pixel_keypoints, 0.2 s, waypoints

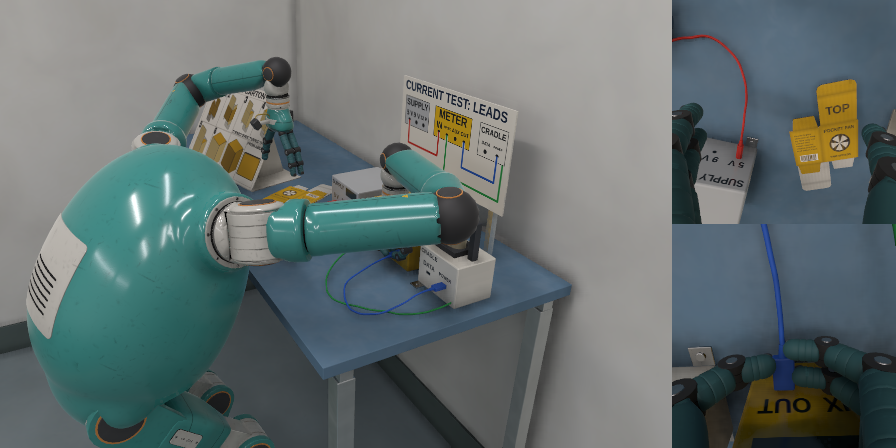R 128 74 1308, -1 90 43, -47 -39 79, 8, tips 0 -15 129, 12 8 131, -12 13 130. L -147 -164 1502, 0 90 44, -64 -34 69, 126, tips 0 75 145, 12 -74 147, -12 -74 147. Base. Camera 668, 1 -90 -43

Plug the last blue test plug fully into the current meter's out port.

R558476501558548504553544499t500520487i500483488m500483490 L443340501430397499460418503t500500500i500501500m500500499 B500500500
